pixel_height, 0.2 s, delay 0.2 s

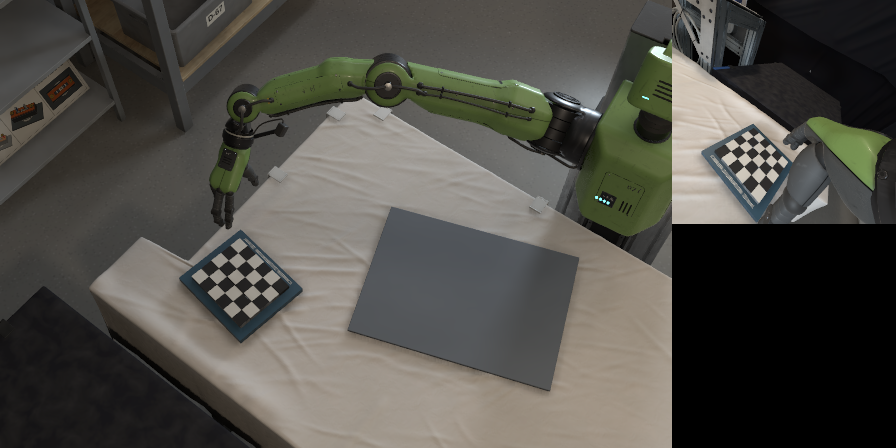R -225 1565 998, 7 100 -6, -49 -2 -87, 96, tips 15 -12 123, 24 106 124, 6 106 126, -10 40 66. Base. Camera 1753, -1 86 52, 100 1 0

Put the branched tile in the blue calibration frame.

R237191226500500500500t500500501i500500500m500499500r500500500 B500500500
